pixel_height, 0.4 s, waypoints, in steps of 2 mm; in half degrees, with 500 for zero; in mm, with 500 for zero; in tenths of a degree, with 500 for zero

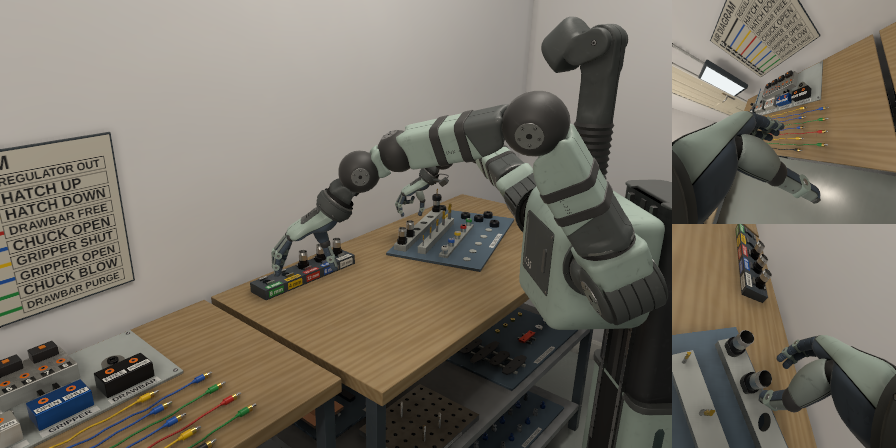R 229 608 1729, 0 100 -1, -100 0 9, 44, tips 13 11 105, 20 67 105, 5 68 106, -8 34 55. L -64 423 926, 0 100 0, 100 0 0, 81, tips 13 10 103, 18 -89 104, 3 -89 105, -11 -90 102. Base. Camera 1579, -1 35 94, 100 3 0

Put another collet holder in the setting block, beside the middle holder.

R410222467500500500501t500500500i500500500m500500500r500500500 L305266578500500500500 B500500500
